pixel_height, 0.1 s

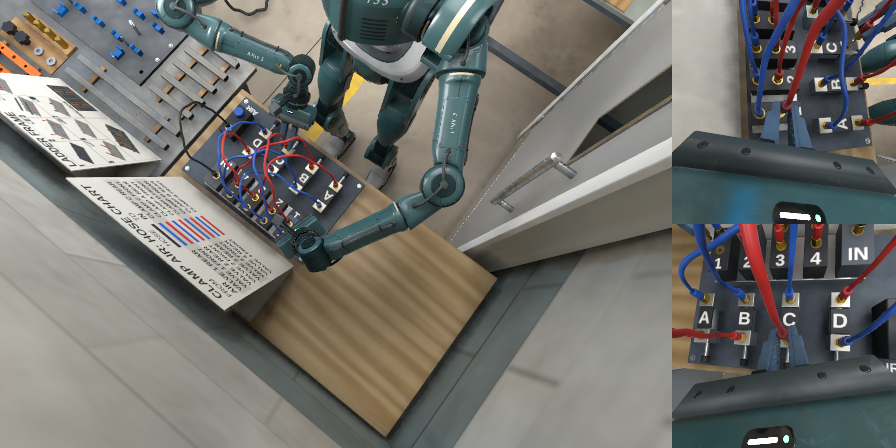R -138 1112 445, -25 79 -56, -91 0 41, 13. L -124 1093 220, -37 79 50, 80 -1 60, 12. Base. Camera 1208, 0 98 19, 100 0 0

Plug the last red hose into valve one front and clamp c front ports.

R286143089500500500487 L288222107500500500488 B500500500
